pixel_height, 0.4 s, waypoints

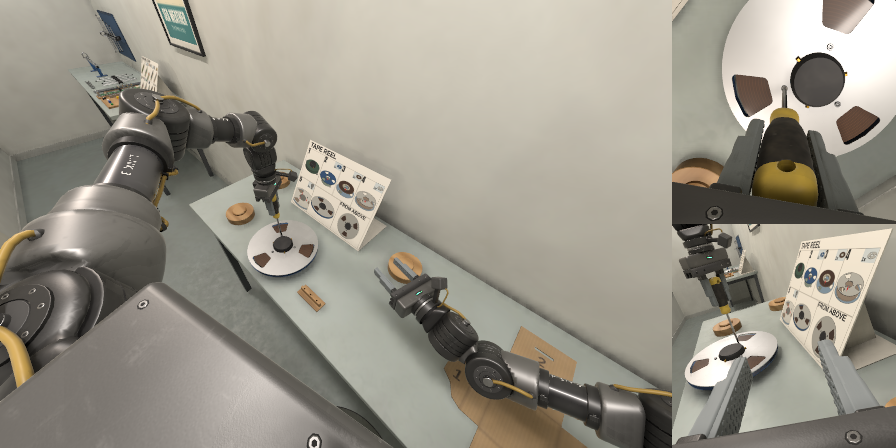R 139 538 356, -50 9 86, 87 0 50, 55. L -218 564 621, 0 100 0, -18 0 -98, 33. Base. Head 30 46. Camera 749, 0 72 69, 100 0 0

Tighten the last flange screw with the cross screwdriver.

R387267211500500500500 L273206190500487500468 B500500501
